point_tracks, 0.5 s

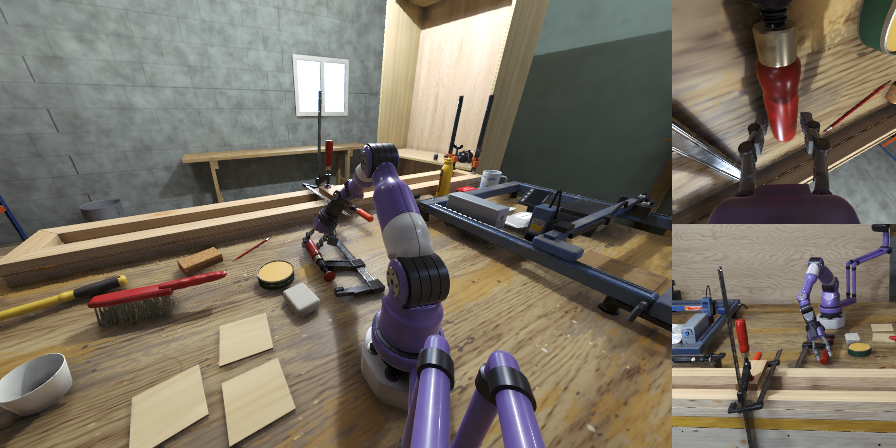R -82 69 804, -48 70 52, -84 -20 -50, 40. Camera 438, 0 -90 -43
0: (327.1, 218.1, 0.741)
1: (318.4, 244.9, 0.819)
2: (302.5, 242.2, 0.789)

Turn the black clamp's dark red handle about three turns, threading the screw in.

0: (327.3, 218.1, 0.740)
1: (316.8, 244.6, 0.815)
2: (304.6, 242.5, 0.792)
